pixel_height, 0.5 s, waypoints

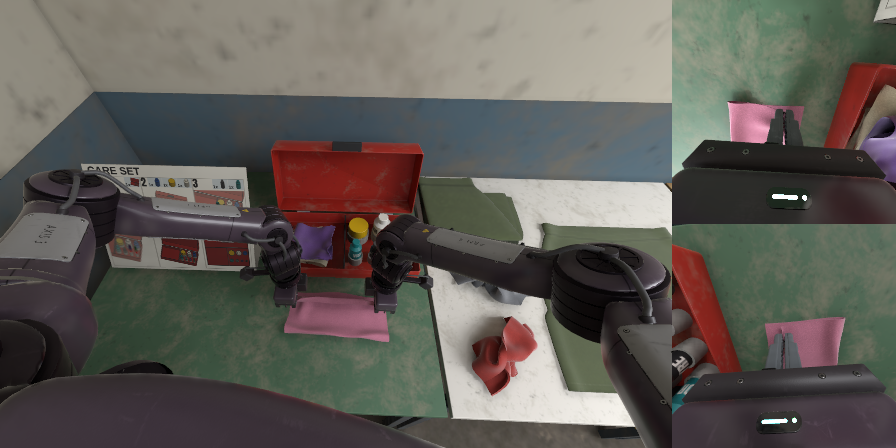R 112 731 310, -1 100 0, -4 0 -100, 3. L -114 732 323, 0 100 -1, 4 1 100, 3. Base. Head 17 52. Camera 758, 0 79 62, 100 0 0

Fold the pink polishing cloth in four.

R378305025500499499515 L291300024501500500515 B500500500 E500500
